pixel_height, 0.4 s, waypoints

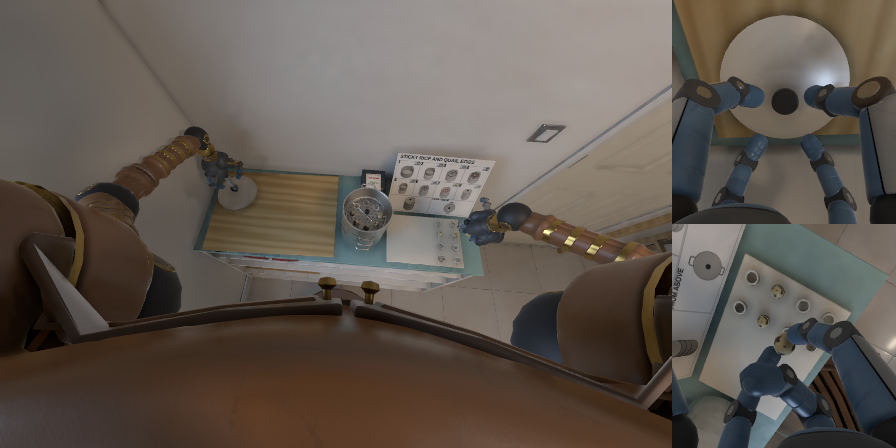R 547 851 328, 14 97 20, -38 24 -89, 96, tips 0 -141 158, 18 0 179, 0 -26 113, -19 0 180. L -521 926 627, 0 100 0, 64 0 -77, 64, tips 0 42 179, 41 0 179, 0 -41 179, -41 0 179. Base. Camera 1050, 0 92 40, 100 0 0

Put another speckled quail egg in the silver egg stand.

R459219264499507500499t500500500i490500495m500500500r511499494 L229180124500500500501t500500500i501500500m500500500r500500501 B500500500
